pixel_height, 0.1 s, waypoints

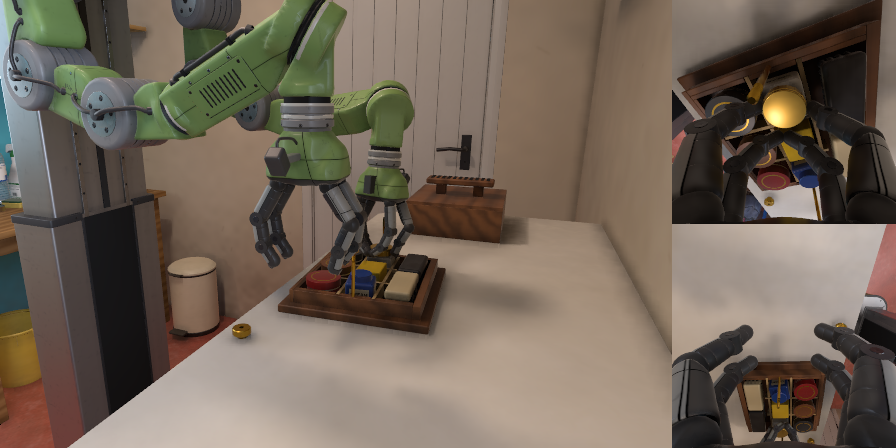R -32 184 538, 0 100 0, -95 0 31, 61, tips 19 -38 146, 18 38 147, -18 37 147, -18 -38 146. L 75 268 824, -7 99 -8, 78 0 -62, 40, tips 18 28 147, 18 -28 146, -18 -6 147, -18 7 147. Base. Camera 333, 0 26 97, 100 0 0

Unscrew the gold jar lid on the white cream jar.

R308254149500501500499t500500500i500500500m500500499r500501500 L376247065500500500480t500461480i500553468m500549457r500451457 B500500500
